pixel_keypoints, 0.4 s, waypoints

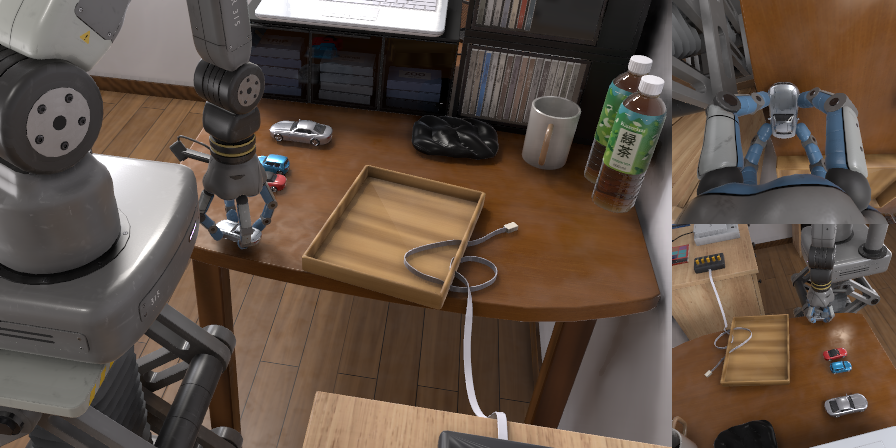R -140 7 1005, -4 79 61, 93 -19 31, 42, tips 0 -28 122, 27 0 122, 0 28 122, -28 0 122. Camera 1366, 4 -79 -61

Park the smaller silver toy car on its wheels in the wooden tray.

R437346481423463485455454481t500506498i491500497m500489496r511500496
